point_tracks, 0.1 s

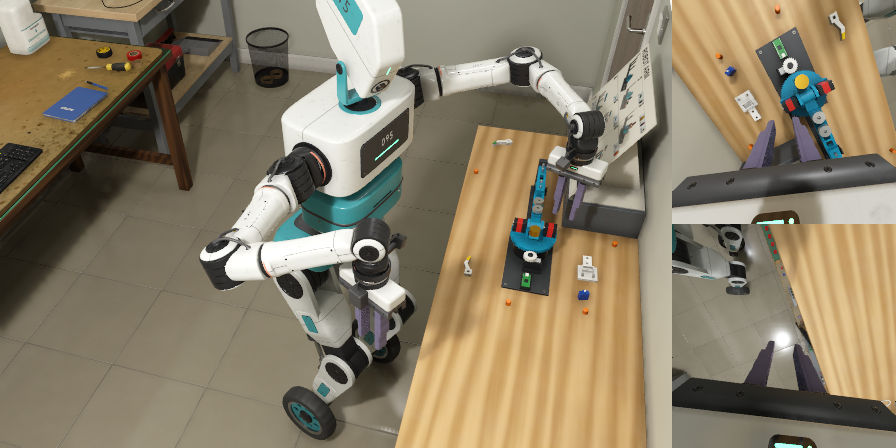R 72 220 1318, 4 75 67, 68 47 -57, 35. L 577 -32 1681, 3 74 67, -81 -38 45, 32. Base. Camera 2110, -4 -74 -67
0: (370.9, 293.5, 1.238)
1: (361.5, 326.6, 1.334)
2: (381.2, 342.4, 1.303)
10: (573.9, 172.4, 1.601)
11: (554.1, 206.5, 1.693)
12: (573.9, 214.0, 1.670)
base: (0.000, 0.000, 0.000)

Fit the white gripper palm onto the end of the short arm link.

0: (370.8, 293.6, 1.238)
1: (361.4, 326.7, 1.334)
2: (381.2, 342.5, 1.303)
10: (591.0, 186.9, 1.597)
11: (570.1, 221.5, 1.686)
12: (591.3, 226.8, 1.669)
